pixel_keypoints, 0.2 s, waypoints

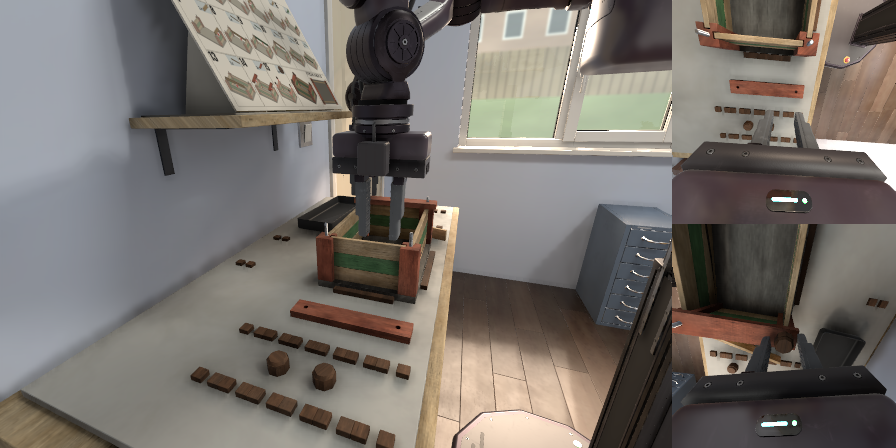R 68 -82 753, 2 94 34, -99 -2 12, 38. L 57 5 411, 2 94 35, 93 11 -36, 30. Camera 323, -3 -94 -34

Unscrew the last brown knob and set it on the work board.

R527371500538450487516446513 L544363500
